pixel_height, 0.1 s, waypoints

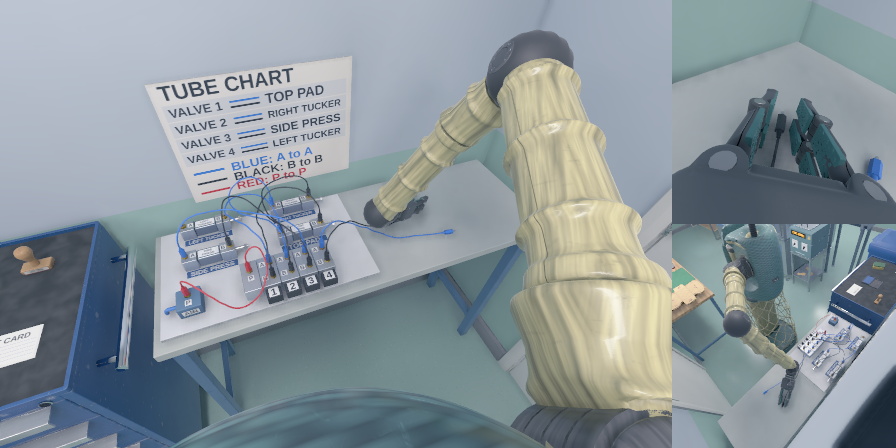R 268 730 785, 64 40 65, 71 0 -70, 28. Base. Head -18 47. Camera 764, 0 73 68, 100 0 0

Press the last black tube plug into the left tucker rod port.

R416201028500500500472 B500500500 E502500
